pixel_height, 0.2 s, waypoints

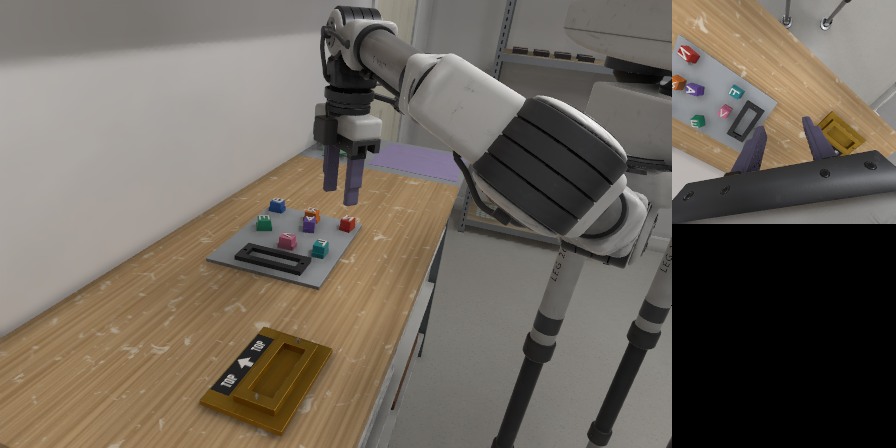R 30 272 695, 0 100 0, 51 0 -86, 50. Camera 463, 4 43 90, 100 -9 0

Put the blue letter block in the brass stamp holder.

R329184181500491500500
